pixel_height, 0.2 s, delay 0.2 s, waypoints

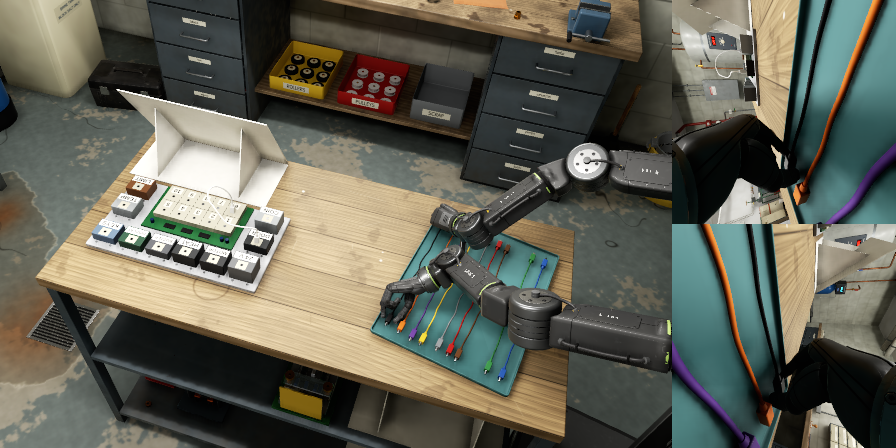R 357 1200 1102, 33 71 63, -88 0 47, 9, tips 12 24 105, 12 56 105, 6 37 63, -8 33 56, -18 33 50. L 185 1199 792, -32 70 -63, 89 0 -46, 9, tips 12 -24 104, 13 -55 106, 5 -36 63, -8 -34 56, -18 -33 50. Base. Camera 1214, 3 74 67, 100 -5 0

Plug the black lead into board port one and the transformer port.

R444222013500500500491t501509500i501493500m500500500r500501500l500500500 L389315014501500499491t500493500i501511499m500500500r500500500l500500500 B501499500
